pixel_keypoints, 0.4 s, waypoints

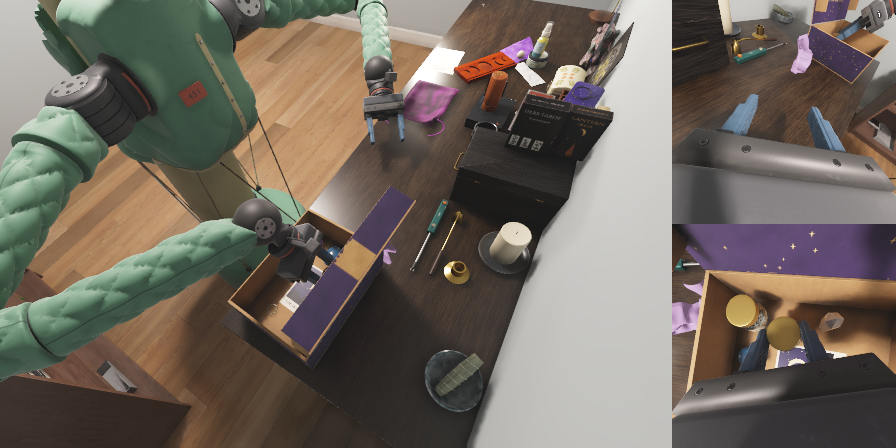R -11 111 716, 63 54 55, -28 82 -49, 43. L 142 -238 913, 8 98 -20, -99 10 6, 70. Camera 723, -10 -54 -83

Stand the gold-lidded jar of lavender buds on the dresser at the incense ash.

R449518466493546466486579471 L545313500
